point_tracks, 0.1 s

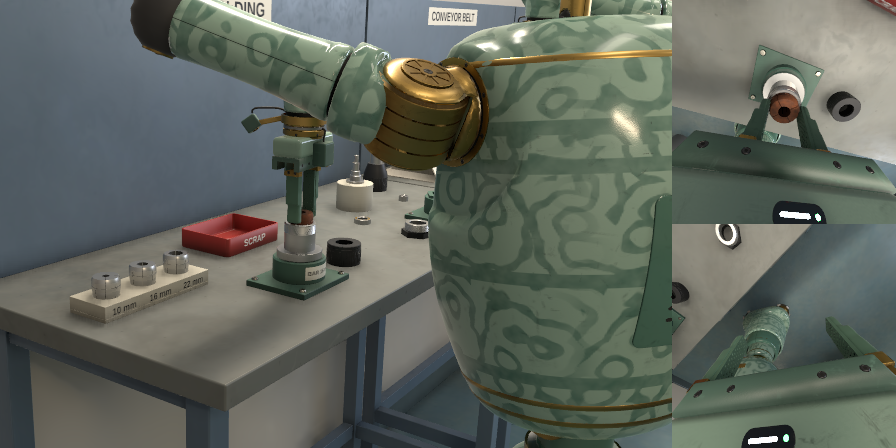R 350 -202 1426, -4 97 26, 86 -10 51, 110. L -53 -19 1257, -4 97 25, 44 -21 87, 39. Base. Camera 422, 4 -97 -26
0: (540.5, 38.8, 1.395)
1: (505.7, 109.5, 1.393)
2: (559.8, 107.5, 1.459)
10: (302.9, 134.0, 1.227)
11: (309.6, 207.1, 1.283)
12: (291.8, 214.6, 1.231)
base: (0.000, 0.000, 0.000)

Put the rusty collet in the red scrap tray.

0: (540.7, 38.8, 1.395)
1: (505.8, 109.5, 1.393)
2: (559.9, 107.6, 1.459)
10: (303.0, 129.5, 1.225)
11: (304.2, 205.1, 1.265)
12: (298.0, 207.7, 1.247)
